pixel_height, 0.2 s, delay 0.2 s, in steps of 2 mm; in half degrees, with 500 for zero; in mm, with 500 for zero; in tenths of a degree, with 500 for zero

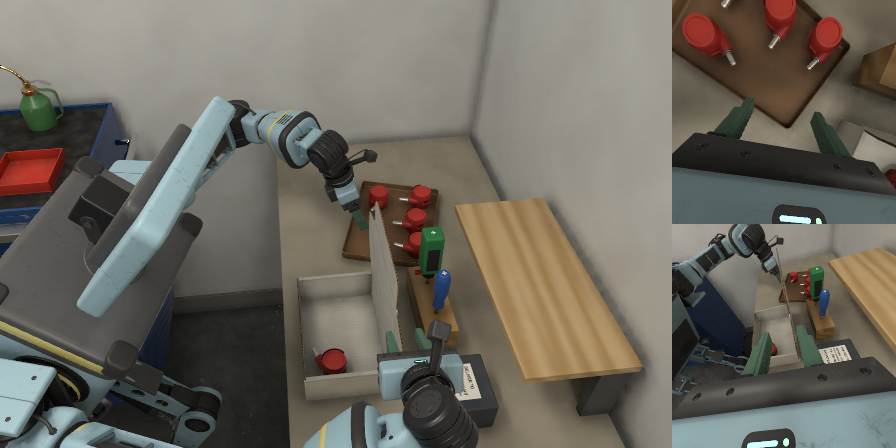R 93 720 521, -9 42 90, 99 0 10, 35. L 38 910 1032, 34 94 6, 20 -1 -98, 80. Base. Camera 1788, -1 68 74, 100 2 0

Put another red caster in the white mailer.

R404338534 L401216436501505500500 B500500500
